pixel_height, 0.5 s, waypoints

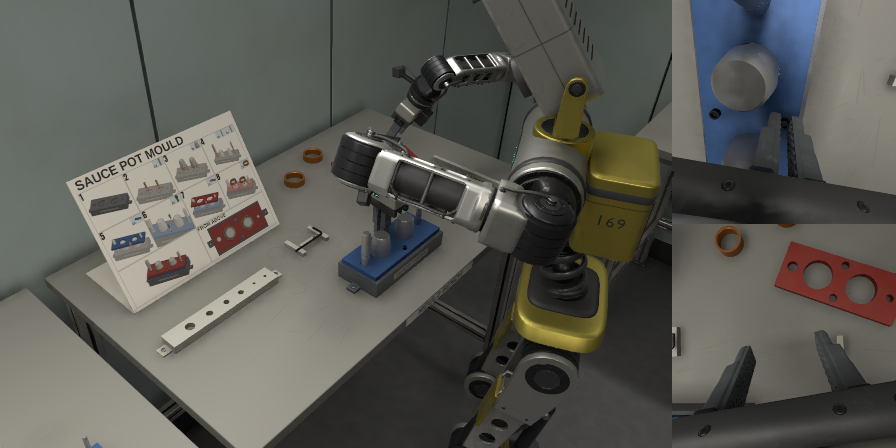R 150 760 1392, -40 88 25, 54 0 84, 60. L 108 872 1147, 0 100 1, -68 -1 74, 9. Base. Camera 944, 0 60 80, 100 -1 0

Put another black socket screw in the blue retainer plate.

R394133185 L380230067499588500491 B500500500
